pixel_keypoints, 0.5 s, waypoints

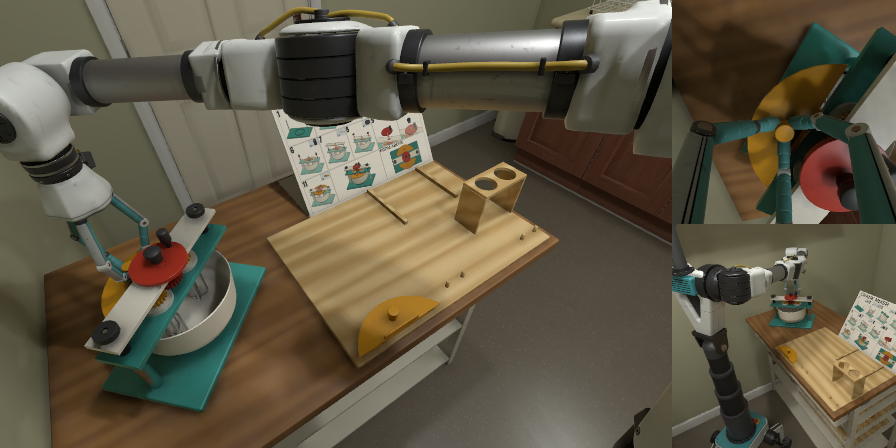R -353 76 604, 5 72 70, 98 11 -18, 11, tips 0 -12 199, 10 6 199, -11 6 199. Base. Camera 616, -5 -72 -70

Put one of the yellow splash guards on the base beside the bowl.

R259489498290564497300567500t500510496i485493494m514493494 B500500500
